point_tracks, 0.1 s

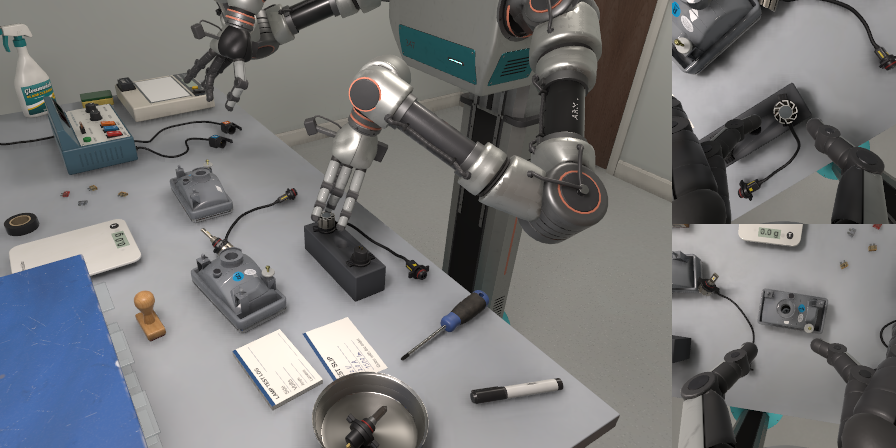R -244 -266 1136, -30 92 25, -68 -39 62, 56, tips 0 -38 145, 23 102 129, 0 36 147, -23 102 129. L -7 -53 992, -36 76 54, 9 -54 83, 48, tips 0 33 145, 23 -101 131, 0 -32 147, -23 -102 129. Camera 630, 0 -84 -55
0: (233.8, 39.8, 1.105)
1: (229.4, 101.6, 1.112)
2: (209.5, 92.5, 1.159)
3: (0.000, -0.038, 0.145)
4: (0.023, 0.102, 0.129)
5: (0.000, 0.036, 0.147)
6: (-0.023, 0.102, 0.129)
10: (356.3, 139.4, 0.928)
11: (332.9, 185.5, 1.020)
12: (329.5, 203.9, 0.964)
13: (0.000, 0.033, 0.145)
14: (0.023, -0.101, 0.131)
15: (0.000, -0.032, 0.147)
16: (-0.023, -0.102, 0.129)

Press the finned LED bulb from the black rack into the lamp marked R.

0: (233.9, 39.7, 1.106)
1: (229.6, 101.5, 1.112)
2: (209.6, 92.4, 1.159)
3: (0.000, -0.038, 0.146)
4: (0.023, 0.103, 0.129)
5: (0.000, 0.037, 0.146)
10: (356.6, 139.2, 0.928)
11: (333.1, 185.1, 1.020)
12: (329.7, 203.6, 0.964)
13: (0.000, 0.033, 0.144)
14: (0.023, -0.103, 0.129)
15: (0.000, -0.031, 0.147)
